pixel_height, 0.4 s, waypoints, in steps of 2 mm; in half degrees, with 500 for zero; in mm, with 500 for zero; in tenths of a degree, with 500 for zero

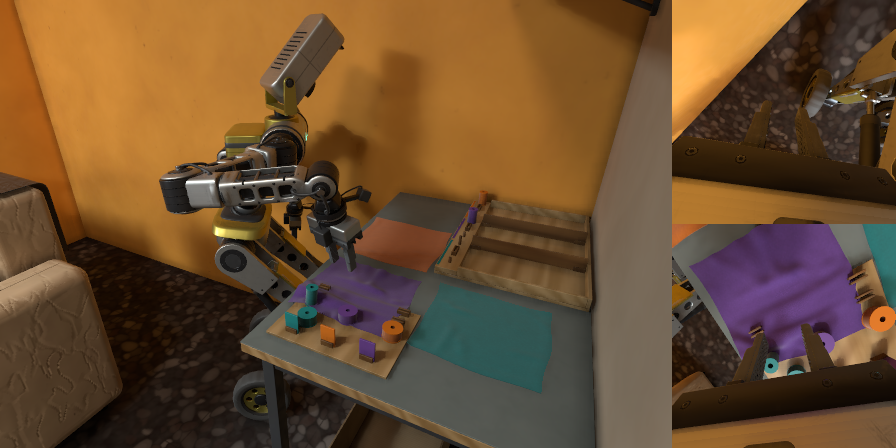R 11 468 779, 18 96 19, 72 0 -70, 42. L -185 812 1546, -9 99 14, 14 15 -98, 30. Base. Camera 1321, 0 44 90, 100 1 0

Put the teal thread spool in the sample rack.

R311278408500498500500 L293236255 B500500500
